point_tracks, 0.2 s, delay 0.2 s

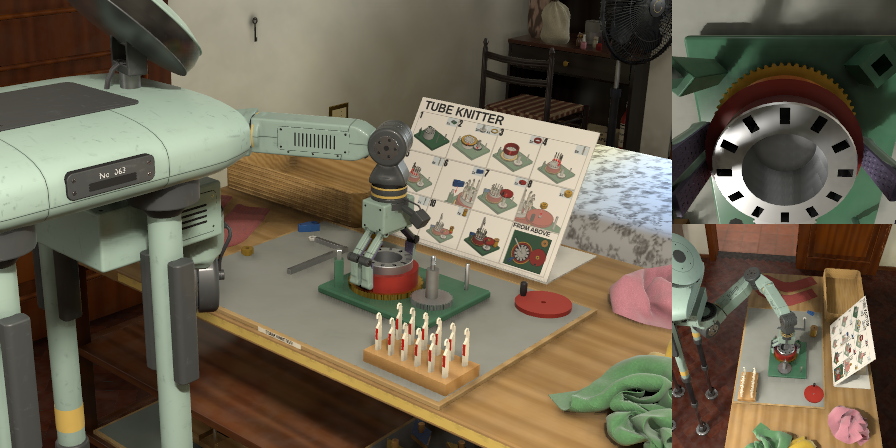R 90 92 1829, -1 94 34, 68 -24 69, 120. Base. Camera 763, 1 -94 -34
0: (387.3, 211.1, 1.788)
1: (359.1, 285.5, 1.781)
2: (409.8, 263.8, 1.877)
base: (0.000, 0.000, 0.000)

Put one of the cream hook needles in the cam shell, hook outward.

0: (387.6, 198.8, 1.780)
1: (359.3, 273.5, 1.773)
2: (410.3, 252.2, 1.869)
